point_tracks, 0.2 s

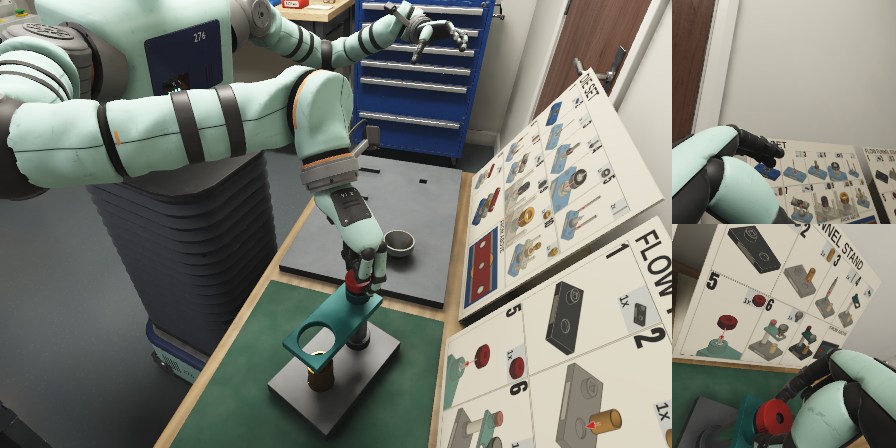R 28 63 465, 0 77 64, 44 57 -69, 18, tips 13 18 104, 14 61 106, 6 37 54. L 211 -359 814, -19 87 -45, -82 10 56, 81, tips 13 10 103, 18 -89 104, 3 -89 105. Camera 492, -1 -77 -63
0: (363.9, 193.0, 0.388)
1: (351.3, 265.1, 0.478)
2: (366.8, 286.4, 0.452)
3: (0.013, 0.018, 0.104)
4: (0.014, 0.061, 0.106)
5: (0.006, 0.037, 0.054)
10: (440.0, 15.0, 0.867)
11: (413.3, 59.4, 0.842)
12: (459.9, 42.7, 0.786)
13: (0.013, 0.010, 0.103)
14: (0.018, -0.089, 0.104)
15: (0.003, -0.089, 0.105)

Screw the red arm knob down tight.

0: (362.9, 193.5, 0.389)
1: (344.6, 268.6, 0.474)
2: (372.8, 283.1, 0.456)
3: (0.013, 0.017, 0.104)
4: (0.014, 0.063, 0.106)
10: (439.9, 15.0, 0.867)
11: (413.2, 59.4, 0.841)
12: (459.8, 42.7, 0.785)
